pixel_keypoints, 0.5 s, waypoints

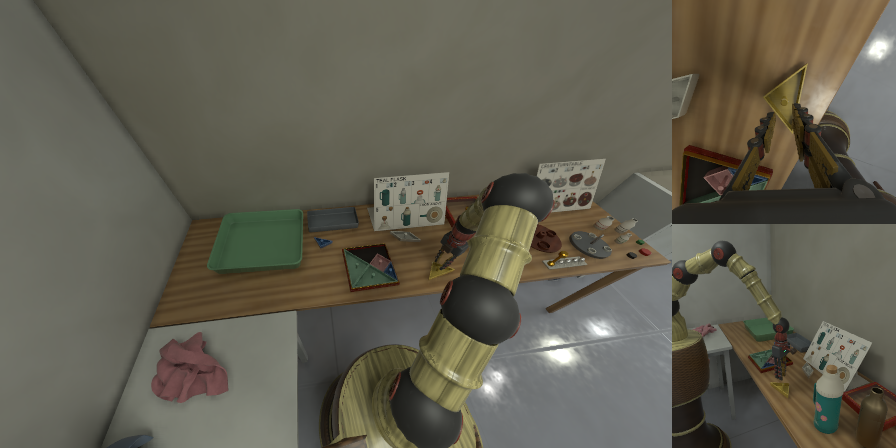R 492 179 1045, -1 65 76, 53 65 -55, 27. Base. Camera 1780, 0 -66 -75

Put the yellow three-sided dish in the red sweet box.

R611542545598557541606567542
